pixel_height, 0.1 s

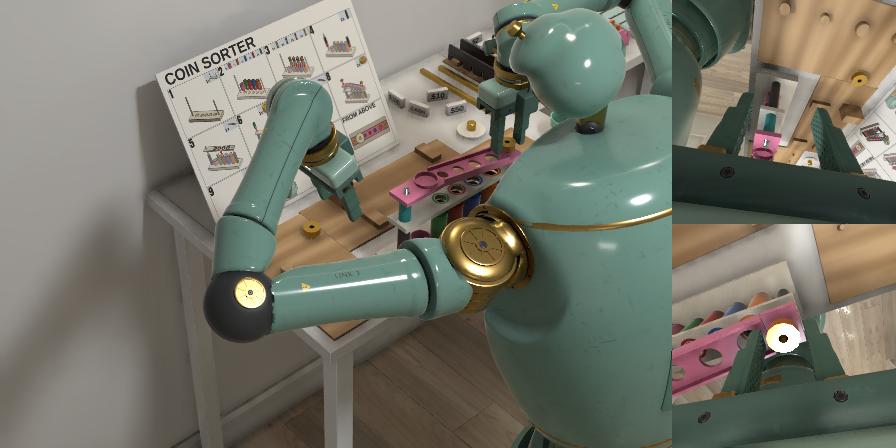R 279 1088 1506, 0 100 0, 84 0 55, 37. L 0 1030 1275, 26 94 22, -65 0 76, 55. Base. Camera 1241, 0 64 76, 100 0 0

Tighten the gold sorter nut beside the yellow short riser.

R507139153500461500500 L339200211 B500500500
